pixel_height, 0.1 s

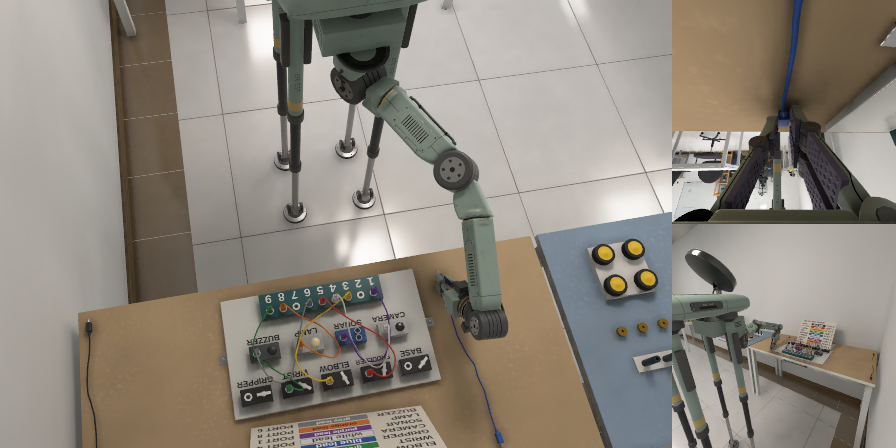R 375 1505 495, -20 73 65, -96 -2 -28, 13. Base. Camera 1533, 5 92 40, 100 -6 0

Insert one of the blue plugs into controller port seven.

R445279042496503499487 B500500500
